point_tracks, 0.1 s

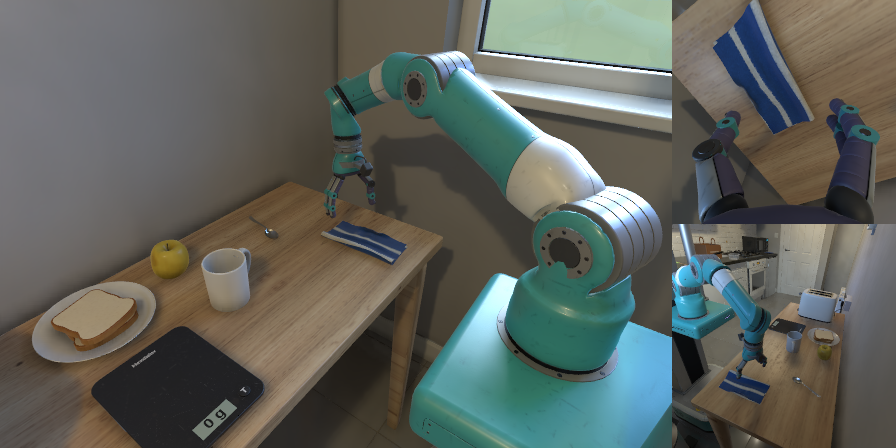R 35 -43 934, 7 91 42, -88 25 -40, 91, tips 0 -53 123, 10 52 124, -10 52 124. Camera 564, 0 -84 -54
0: (347.4, 151.5, 0.884)
1: (371.7, 198.2, 0.956)
2: (328.6, 210.0, 0.912)
3: (0.000, -0.053, 0.123)
4: (0.010, 0.052, 0.124)
5: (-0.010, 0.052, 0.124)

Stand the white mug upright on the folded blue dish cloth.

0: (325.8, 151.9, 0.858)
1: (357.4, 205.4, 0.905)
2: (299.5, 210.9, 0.885)
3: (0.000, -0.062, 0.122)
4: (0.010, 0.063, 0.123)
5: (-0.010, 0.062, 0.123)
